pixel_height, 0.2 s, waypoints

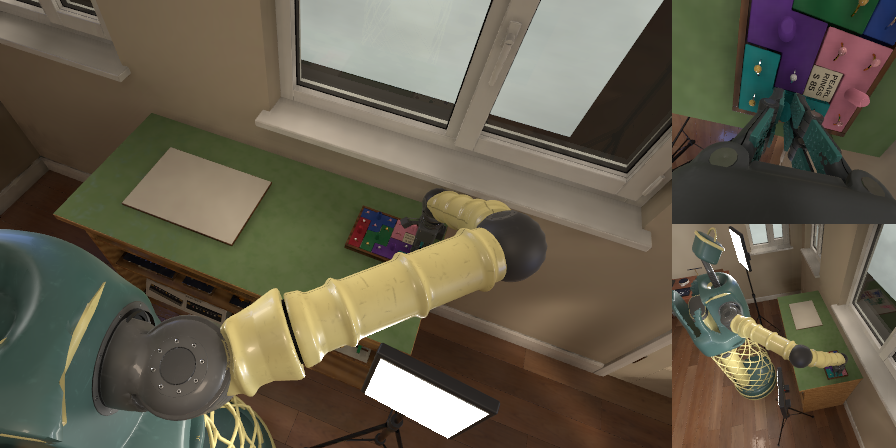R 333 1150 715, 0 100 0, 39 0 92, 12. Base. Camera 1200, 5 82 57, 100 -6 0

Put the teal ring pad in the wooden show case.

R419247046500500500488 B500500500
